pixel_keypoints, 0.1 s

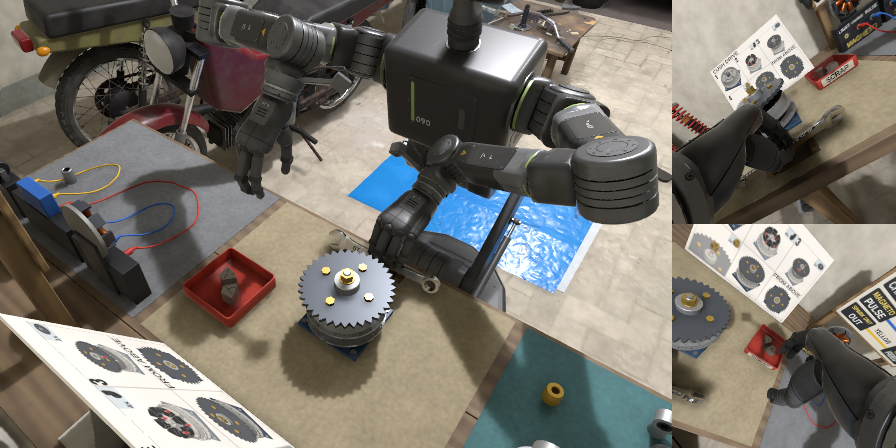R -112 -78 832, 0 71 70, -59 57 -57, 59, tips 15 10 124, 24 83 125, 6 84 125, -10 40 66, -21 39 59. L 80 59 909, -31 83 47, 59 -22 78, 4, tips 16 -35 124, 21 -55 126, 4 -54 125, -12 -51 122, -28 -51 109. Base. Camera 713, 0 -71 -70

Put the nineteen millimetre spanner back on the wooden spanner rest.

R427341500t500499500i500500500r500500500l500500500 L565465501546543504537550499t500501500i500497499m500498500r500497500l500496500 B500500500
